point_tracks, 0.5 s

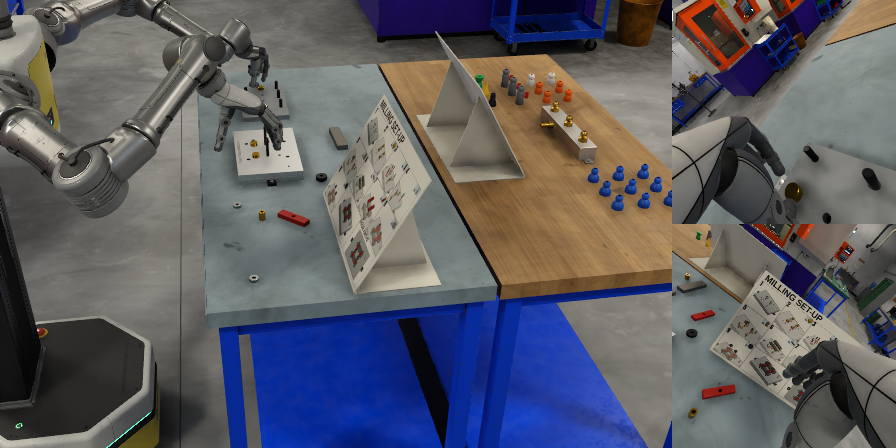R -191 -175 1701, -1 84 54, 99 -8 14, 104, tips 9 -10 133, 25 112 135, 7 113 135, -11 113 131. L -244 -451 2545, 1 81 58, -36 55 -76, 16, tips 16 -28 122, 18 -74 124, 7 -47 80, -11 -44 71. Base. Camera 1035, 0 -84 -54
0: (242.7, 89.2, 1.636)
1: (216.8, 143.4, 1.692)
2: (274.6, 139.4, 1.710)
3: (0.009, -0.010, 0.133)
4: (0.025, 0.112, 0.135)
5: (0.007, 0.113, 0.135)
6: (-0.011, 0.113, 0.131)
10: (256.4, 47.2, 2.475)
11: (256.6, 84.8, 2.531)
12: (261.4, 80.2, 2.558)
13: (0.016, -0.028, 0.122)
14: (0.018, -0.074, 0.124)
15: (0.007, -0.047, 0.080)
16: (-0.011, -0.044, 0.071)
base: (0.000, 0.000, 0.000)

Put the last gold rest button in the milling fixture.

0: (242.7, 89.2, 1.636)
1: (216.8, 143.3, 1.693)
2: (274.6, 139.3, 1.710)
10: (256.7, 51.9, 2.483)
11: (256.9, 89.3, 2.538)
12: (261.8, 84.6, 2.566)
14: (0.018, -0.073, 0.124)
15: (0.007, -0.047, 0.079)
16: (-0.010, -0.044, 0.071)
